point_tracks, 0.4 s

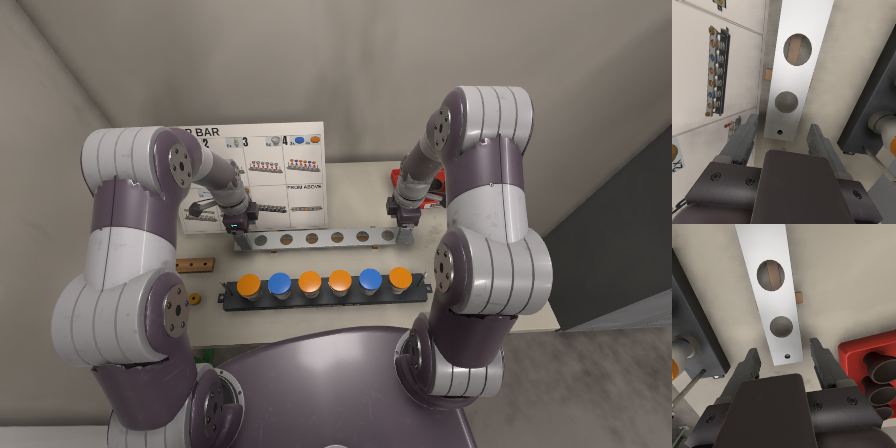R 172 8 806, 0 55 83, -5 -83 55, 71. L -238 25 798, 0 56 83, 5 82 -56, 71. Base. Camera 739, 0 -56 -83
0: (407.0, 198.6, 0.706)
1: (400.8, 240.3, 0.781)
2: (395.2, 212.2, 0.831)
10: (234.3, 204.9, 0.699)
11: (244.9, 246.8, 0.772)
12: (248.9, 218.5, 0.823)
base: (0.000, 0.000, 0.000)

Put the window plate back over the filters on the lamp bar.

0: (404.7, 205.6, 0.729)
1: (398.9, 245.5, 0.804)
2: (393.6, 217.8, 0.854)
10: (238.3, 211.5, 0.722)
11: (248.2, 251.6, 0.795)
12: (251.8, 223.8, 0.846)
